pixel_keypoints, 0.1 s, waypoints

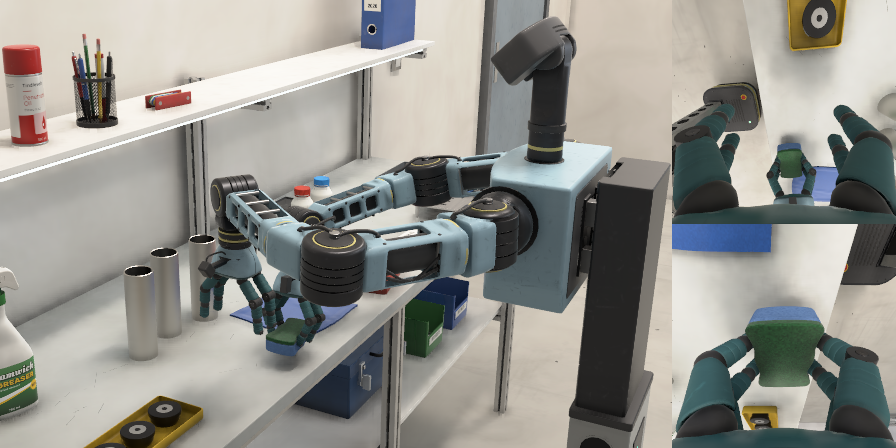R -89 218 1797, -10 99 14, 89 15 -42, 42, tips 18 -28 131, 19 30 131, -19 30 131, -19 -31 131. L -173 160 1598, -1 95 32, -84 -19 51, 103, tips 19 60 131, 19 -60 131, -19 -60 131, -19 60 131. Camera 839, 1 -95 -32

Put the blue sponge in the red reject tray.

R466526500449612498470618501t500503500i500495500m500494499r500505499 L400539500374621501430647499i500499500m500499500r500501500
